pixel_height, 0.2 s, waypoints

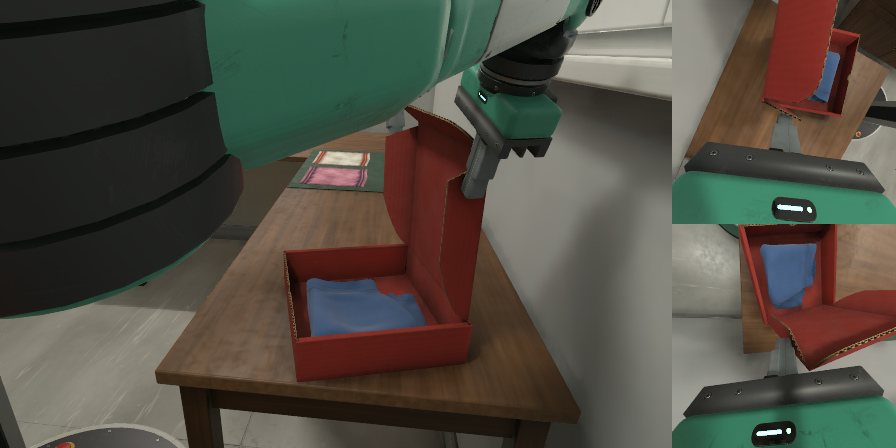R 159 140 455, -4 94 34, -17 -34 92, 0. L 106 141 730, 7 94 -33, -98 0 -19, 0. Base. Camera 404, 1 39 92, 100 -2 0

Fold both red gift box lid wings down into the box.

R468182265500499501500 L395137264500501500500 B500500500
